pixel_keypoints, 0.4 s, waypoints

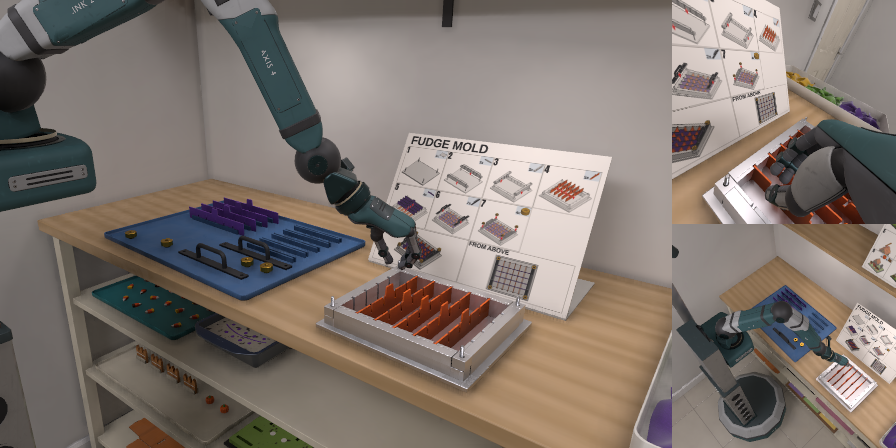R 109 63 958, 14 78 61, 92 13 -38, 11, tips 15 34 124, 23 60 125, 7 60 125. Base. Camera 1309, 0 -95 -33

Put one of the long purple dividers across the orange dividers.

R511438629502512613520513622t500500500i500500500m500500500 B500500500
